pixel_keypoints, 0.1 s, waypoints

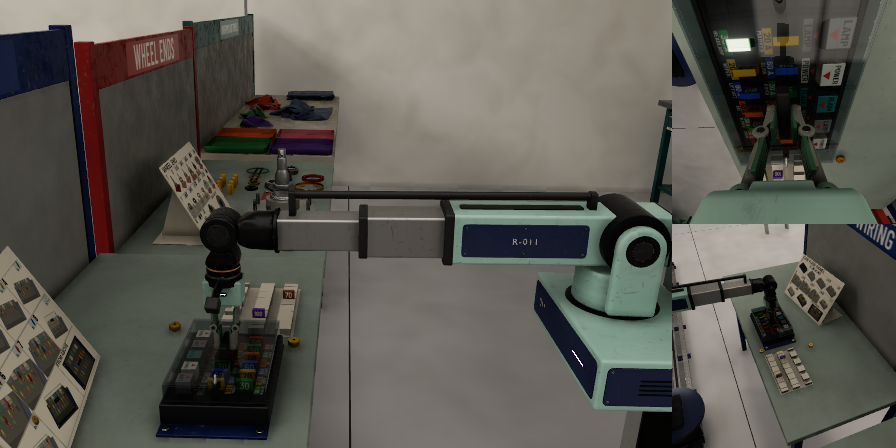R -214 226 1261, -3 95 33, -100 -3 0, 15. Base. Camera 1578, 2 -95 -32

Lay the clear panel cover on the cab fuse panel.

R388588501404673500376672501 B500500500
